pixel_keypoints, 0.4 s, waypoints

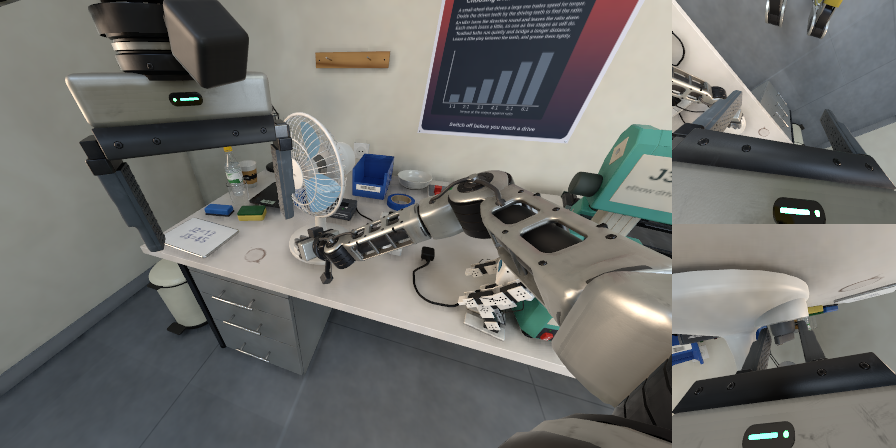R -93 46 704, -50 -8 86, -84 31 -45, 38. L -108 -5 229, 0 83 56, -90 25 -37, 110. Camera 486, 0 -83 -56

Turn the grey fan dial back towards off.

R486531500476518497461525503 L345274499
